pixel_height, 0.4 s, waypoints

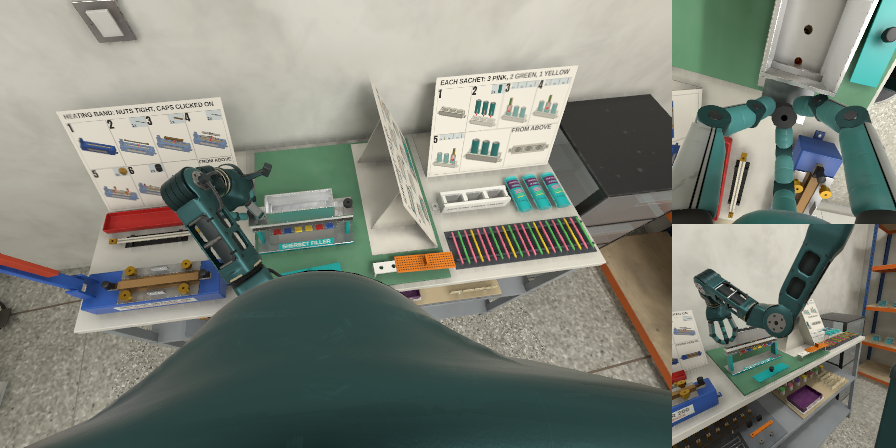R -212 658 385, 16 98 7, -10 9 -99, 22, tips 0 -19 153, 16 9 153, -17 10 153. Base. Head -7 62. Camera 824, 0 88 47, 100 0 0

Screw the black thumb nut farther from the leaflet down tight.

R250211164499563500483t500507496i492495495m508495495
